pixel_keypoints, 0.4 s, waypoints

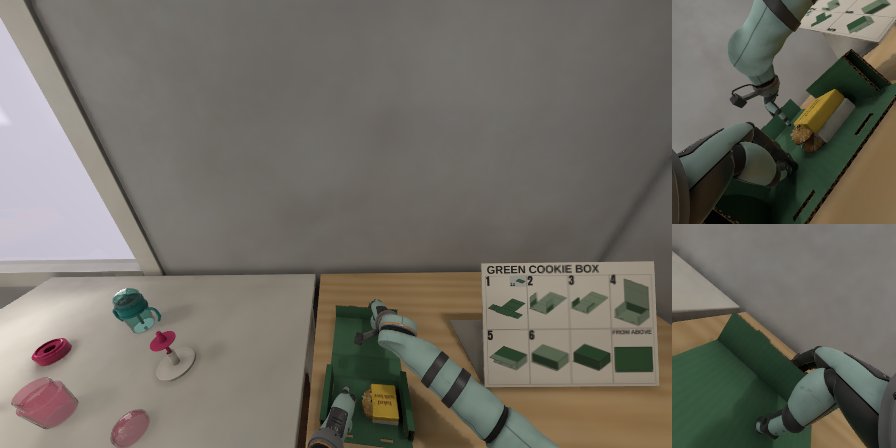R 110 292 676, -10 70 71, 7 -70 71, 56, tips 13 4 105, 18 72 105, 3 74 105. L 31 415 512, 18 52 84, -27 84 -46, 0, tips 11 -42 102, 18 -40 105, 3 -43 104. Base. Camera 1383, -2 -88 -48

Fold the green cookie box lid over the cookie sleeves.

R544597548536651517534613535t500500500i500503500m500499500 L504783518510780510514759517t502502501i499504498m500500501 B500500500
